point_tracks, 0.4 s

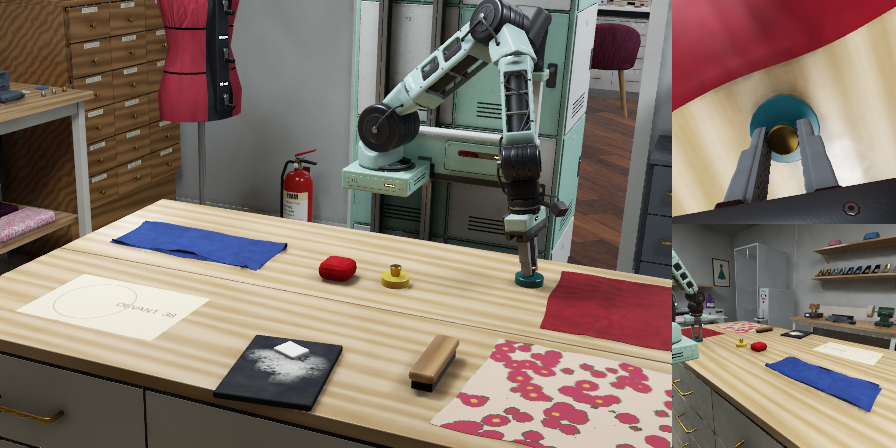R 404 90 1928, 12 96 23, -53 26 -80, 23. Camera 724, 3 -95 -32
0: (524.0, 210.7, 1.900)
1: (532.2, 263.3, 1.945)
2: (524.6, 269.5, 1.911)

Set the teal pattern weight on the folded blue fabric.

0: (525.4, 198.6, 1.892)
1: (532.7, 252.4, 1.933)
2: (526.9, 257.0, 1.907)
